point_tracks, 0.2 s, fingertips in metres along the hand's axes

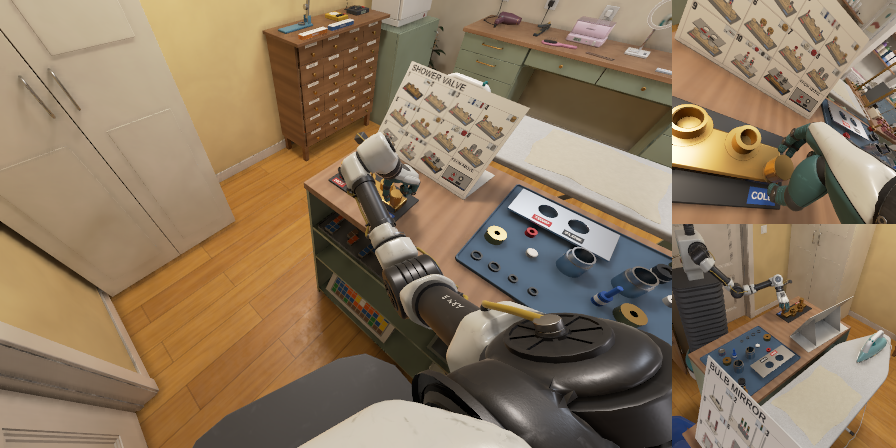R 180 -88 817, 0 63 77, 88 -36 30, 46, tips 15 16 124, 24 77 125, 6 78 125, -10 40 65, -21 40 58. Base. Head -25 50. Camera 643, 0 -63 -77
0: (403.0, 160.9, 0.724)
1: (386.0, 197.1, 0.807)
2: (404.1, 189.9, 0.827)
3 thumb: (0.015, 0.016, 0.124)
4 index: (0.024, 0.077, 0.125)
5 middle: (0.006, 0.078, 0.125)
6 ring: (-0.010, 0.040, 0.065)
7 little: (-0.021, 0.040, 0.058)
base: (0.000, 0.000, 0.000)
head: (-0.437, 0.873)

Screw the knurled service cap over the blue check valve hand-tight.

0: (403.4, 161.2, 0.723)
1: (390.2, 200.1, 0.799)
2: (400.2, 187.3, 0.834)
5 middle: (0.006, 0.077, 0.125)
6 ring: (-0.010, 0.040, 0.066)
7 little: (-0.021, 0.040, 0.059)
head: (-0.435, 0.873)
